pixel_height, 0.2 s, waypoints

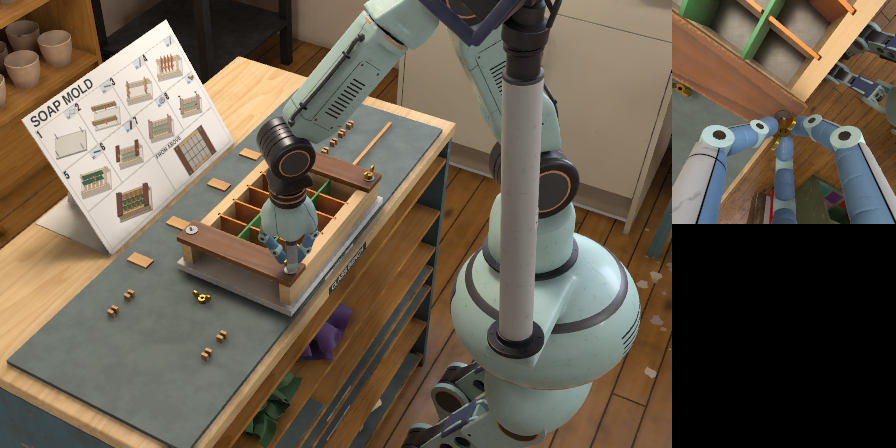R -65 1047 1093, 1 100 8, 92 3 -40, 10, tips 0 -15 146, 12 7 146, -9 6 146. Base. Camera 1168, 1 66 75, 100 -1 0

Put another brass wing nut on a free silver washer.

R290259121500500500490t500505498i495494496m503498499 B500500500
